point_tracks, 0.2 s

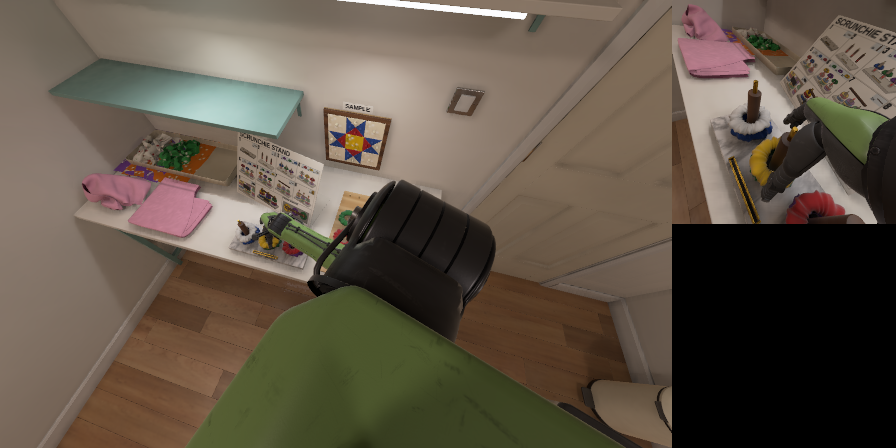R -273 37 887, -28 57 77, -37 -80 46, 96, tips 15 -12 123, 24 106 124, 7 106 125, -10 40 66. Base. Head -58 60. Camera 1640, 0 -50 -87
0: (267.5, 214.2, 0.794)
1: (269.6, 244.9, 0.860)
2: (262.8, 220.7, 0.913)
3: (0.015, -0.012, 0.123)
4: (0.024, 0.106, 0.124)
5: (0.007, 0.106, 0.125)
6: (-0.010, 0.040, 0.066)
base: (0.000, 0.000, 0.000)
head: (-1.012, 1.049)

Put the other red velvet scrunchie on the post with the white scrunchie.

0: (265.4, 210.9, 0.776)
1: (267.1, 242.4, 0.842)
2: (260.8, 217.7, 0.896)
4: (0.024, 0.106, 0.125)
5: (0.006, 0.106, 0.125)
6: (-0.010, 0.040, 0.065)
